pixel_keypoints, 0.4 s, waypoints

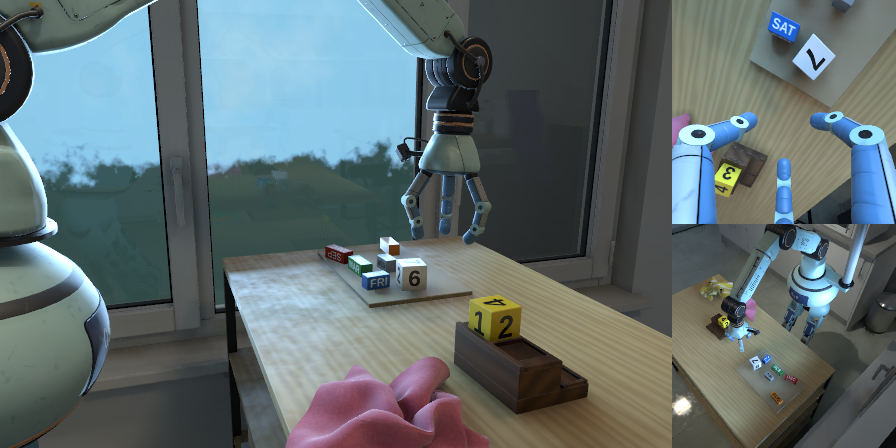R 169 10 872, -5 98 18, 95 0 30, 68, tips 0 -42 146, 36 21 146, -37 21 146. Base. Camera 352, 0 -97 -24

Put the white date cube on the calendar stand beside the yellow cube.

R575416613556523607589511628t500500500i500500500m500500500 B500500500
